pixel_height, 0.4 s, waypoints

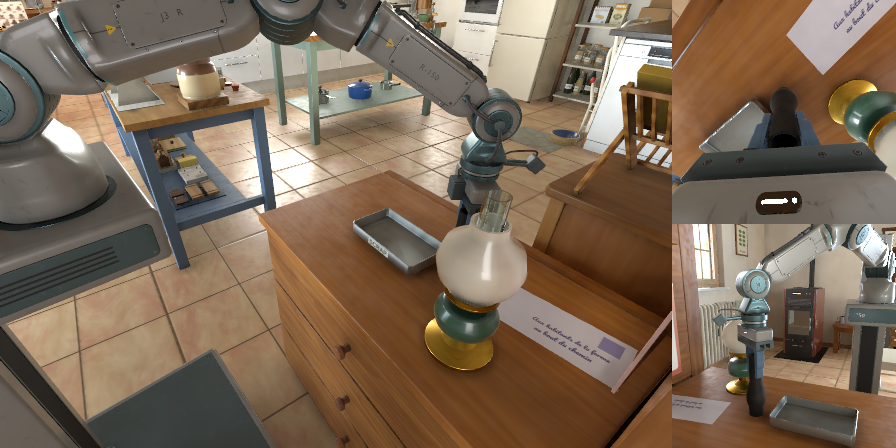R 244 407 562, 0 100 0, -2 0 -100, 34. Camera 533, -1 57 82, 100 1 0

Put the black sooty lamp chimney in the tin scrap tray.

R465226134500500500494
